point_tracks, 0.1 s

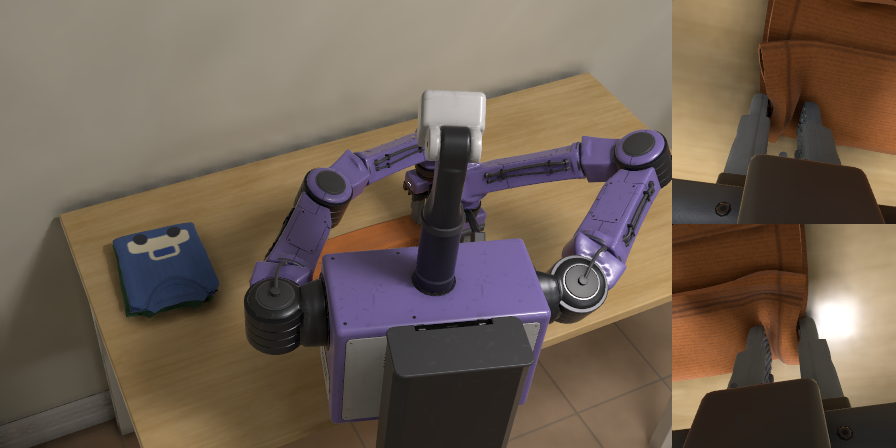R 246 64 2010, -6 72 69, 90 -26 35, 23. L 191 -21 2095, -6 72 69, -90 26 -35, 24. Base. Camera 1466, 3 -71 -70
0: (460.5, 211.7, 1.928)
1: (443.1, 256.1, 2.003)
2: (460.8, 250.5, 2.018)
10: (429.1, 172.0, 2.012)
11: (413.5, 216.0, 2.087)
12: (430.9, 210.8, 2.102)
base: (0.000, 0.000, 0.000)

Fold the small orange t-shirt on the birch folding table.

0: (459.2, 213.3, 1.928)
1: (442.4, 257.4, 2.004)
2: (459.1, 252.0, 2.018)
10: (427.6, 172.9, 2.013)
11: (412.5, 216.8, 2.088)
12: (429.2, 211.8, 2.103)
